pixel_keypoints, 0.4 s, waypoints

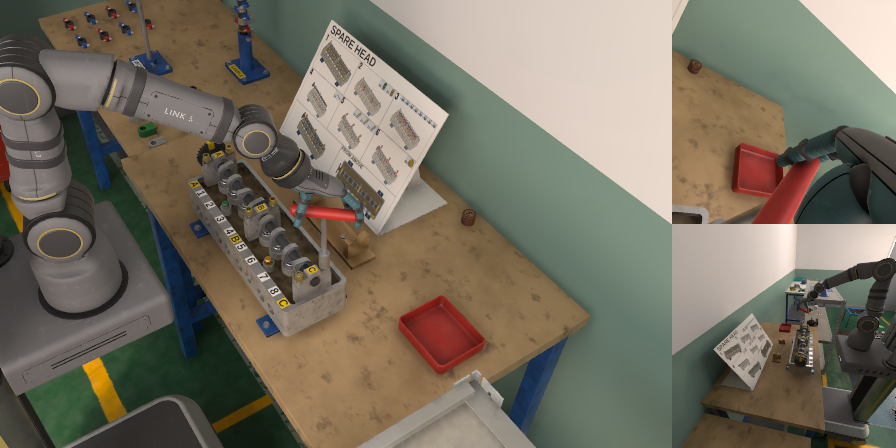R -17 -11 1176, -2 69 72, 100 2 1, 81, tips -1 -6 103, 22 82 106, 2 93 104. Base. Camera 1101, 2 -70 -72

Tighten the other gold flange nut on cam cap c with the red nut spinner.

R489402495470498483506473507t513518505i496489501m502487501 B500500500
